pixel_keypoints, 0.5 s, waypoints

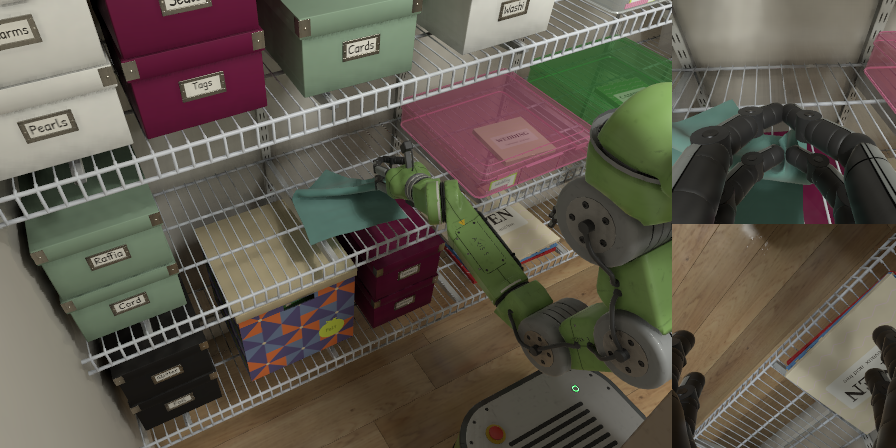R 627 3 1389, 0 70 71, -95 -23 23, 126, tips 18 -74 147, 18 74 147, -18 74 147, -18 -74 147. L 111 -125 1225, -35 -34 87, 93 -26 27, 0, tips 18 4 148, 18 -7 149, -18 -7 148, -18 9 148. Camera 1532, 0 -70 -71

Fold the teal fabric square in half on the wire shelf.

R759448499t500500500m500500500r500500500 L577455502t500491496i500512495m500510495r500490496
